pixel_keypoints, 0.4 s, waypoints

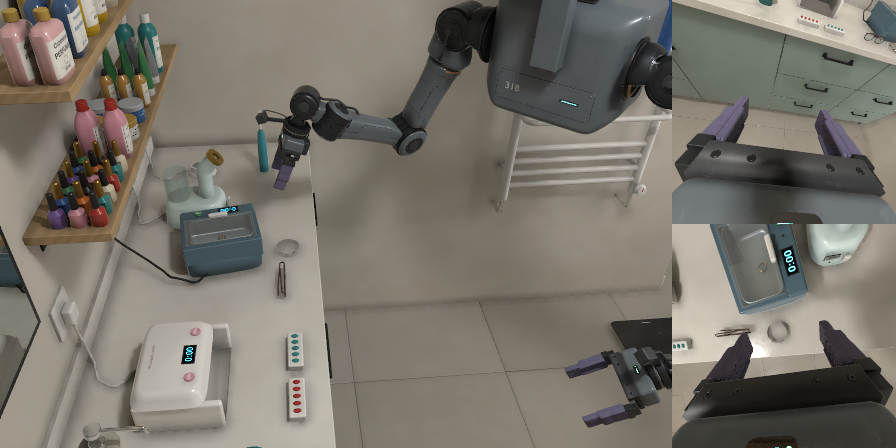R -148 -128 1571, -36 80 49, -13 -56 82, 94. L 462 322 1141, -85 41 34, -2 -66 75, 94. Base. Camera 1920, -1 -80 -60

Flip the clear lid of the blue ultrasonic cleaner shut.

done
